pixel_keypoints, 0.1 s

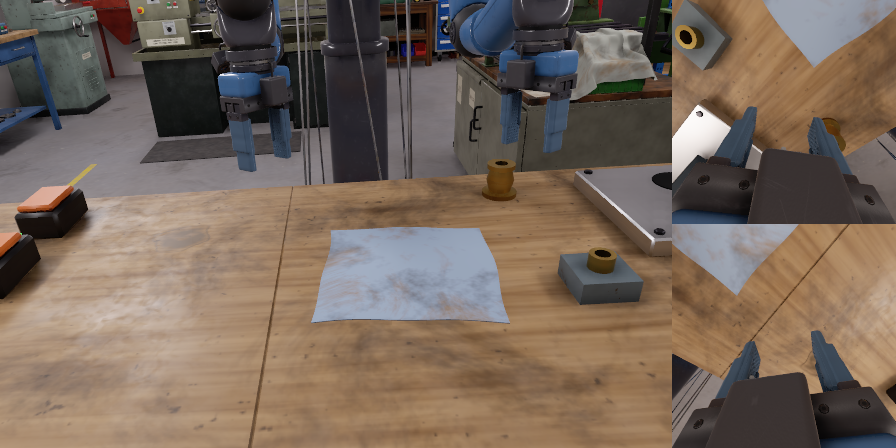R -105 -101 768, 7 91 40, -62 35 -70, 62. L 285 -125 761, 6 92 39, -57 -29 77, 62. Camera 402, -6 -89 -46

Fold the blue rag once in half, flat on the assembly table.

R438269502459382509435406493 L685244495662364502694383488
